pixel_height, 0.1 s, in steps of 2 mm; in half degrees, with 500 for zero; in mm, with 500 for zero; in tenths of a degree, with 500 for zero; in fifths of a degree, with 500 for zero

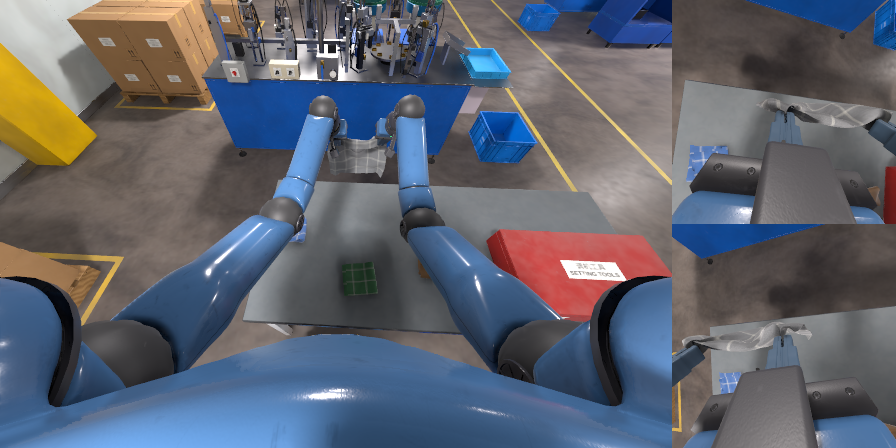R 166 536 693, -14 84 53, 99 14 4, 2. L 4 540 697, 17 84 52, 99 -13 -11, 2. Base. Head 0 58. Camera 1682, 0 85 53, 100 0 0

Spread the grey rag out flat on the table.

R380140573500500500498 L336140571500500500499 B500500500
